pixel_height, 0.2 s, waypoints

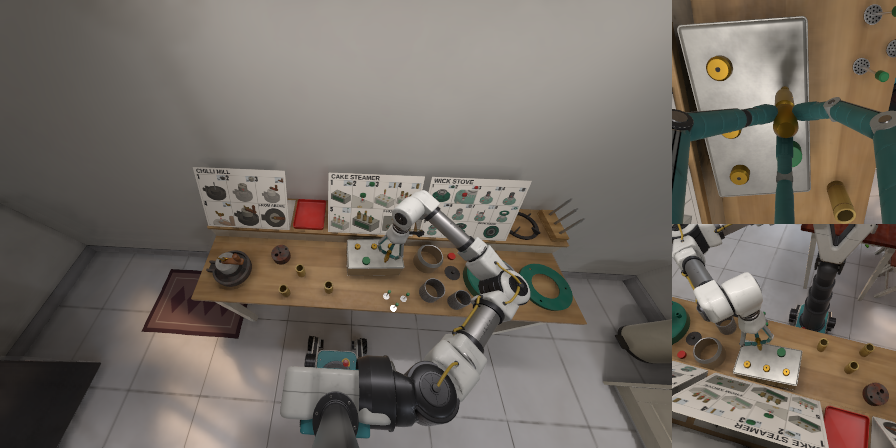R 225 884 415, -1 100 -2, -55 -2 -83, 14, tips 0 -12 198, 12 8 198, -12 8 198. Base. Camera 1077, 0 84 54, 100 0 0

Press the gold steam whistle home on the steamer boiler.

R388253187499500500506t500522492i470482485m530484485 B500500500
